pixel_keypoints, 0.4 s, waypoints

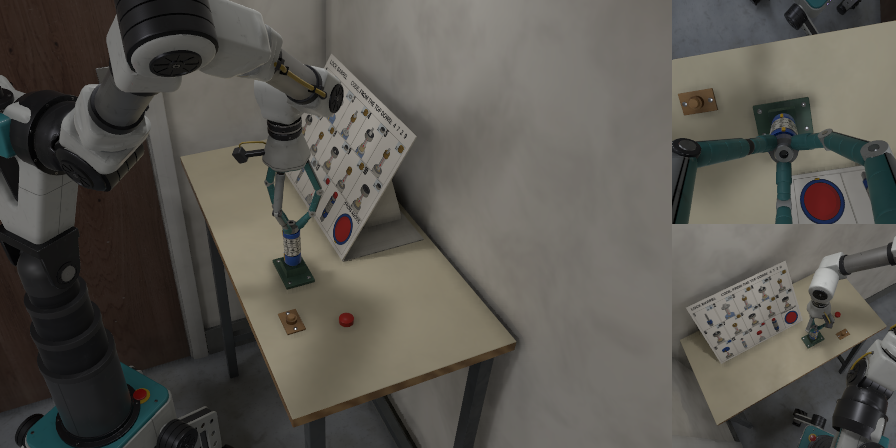R -87 3 1230, 0 79 61, 29 -59 76, 14, tips 0 -13 197, 11 7 197, -12 7 198. Base. Camera 875, 0 -79 -61

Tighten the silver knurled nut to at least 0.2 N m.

R451424501452508503457496498t500500500i502500500m500501500 B500500500
